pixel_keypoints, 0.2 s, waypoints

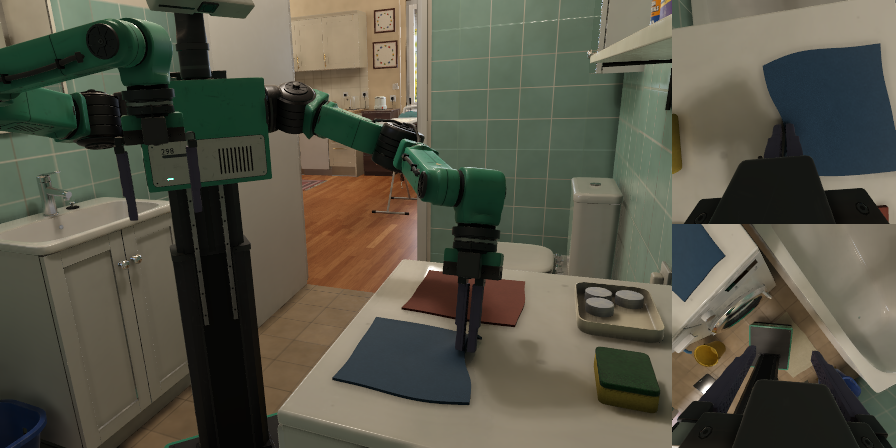R -255 -24 726, 5 96 28, -93 14 -34, 80. L 194 177 722, -10 99 -4, -90 -7 44, 5. Camera 1256, -5 -96 -27

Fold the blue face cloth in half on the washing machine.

R318354500 L635554499622672498636675501
